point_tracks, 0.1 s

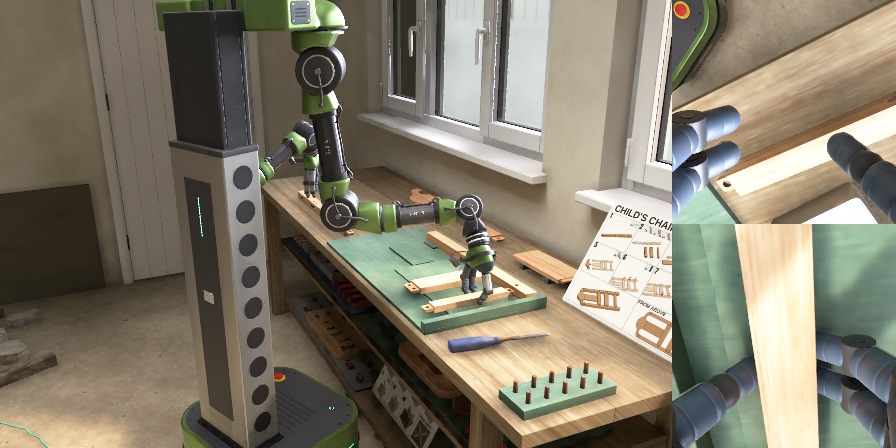R 379 197 1719, 0 93 36, -36 -34 87, 24, tips 0 -19 143, 12 22 147, -12 22 146. L -85 -122 2337, 3 95 32, 18 -32 93, 51, tips 0 34 145, 12 -34 147, -12 -33 146. Base. Camera 774, -3 -95 -32
0: (479.1, 255.2, 1.675)
1: (479.8, 299.5, 1.700)
2: (470.8, 292.3, 1.738)
3: (0.000, -0.019, 0.143)
4: (0.012, 0.022, 0.147)
5: (-0.012, 0.022, 0.146)
10: (310.6, 157.7, 2.298)
11: (314.0, 187.1, 2.370)
12: (309.8, 192.4, 2.304)
13: (0.000, 0.034, 0.145)
14: (0.012, -0.034, 0.147)
15: (-0.012, -0.033, 0.146)
base: (0.000, 0.000, 0.000)

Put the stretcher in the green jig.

0: (481.3, 255.2, 1.677)
1: (480.4, 298.2, 1.708)
2: (474.5, 293.4, 1.733)
3: (0.000, 0.010, 0.128)
4: (0.012, -0.005, 0.135)
5: (-0.012, -0.005, 0.135)
10: (310.7, 157.8, 2.299)
11: (314.1, 187.1, 2.370)
12: (309.9, 192.5, 2.304)
13: (0.000, 0.035, 0.145)
